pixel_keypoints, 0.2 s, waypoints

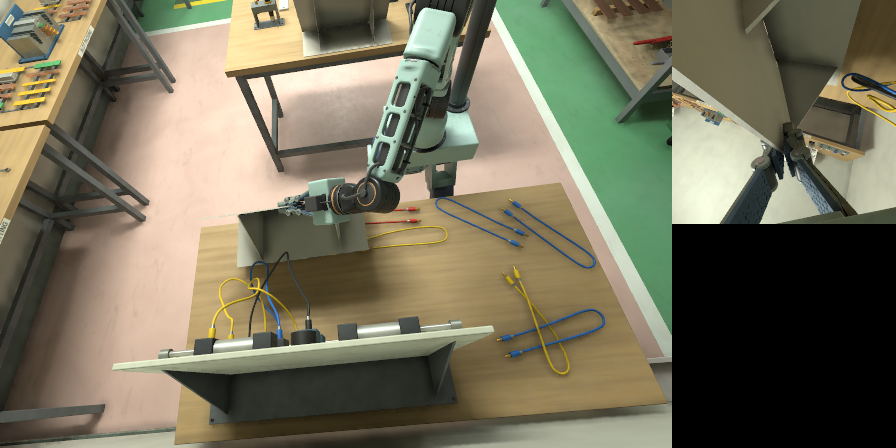R -125 -43 797, -72 4 69, 13 99 9, 2. Base. Camera 967, -11 -45 -89

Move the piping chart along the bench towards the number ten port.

R441478512412481510412489508 B500501500
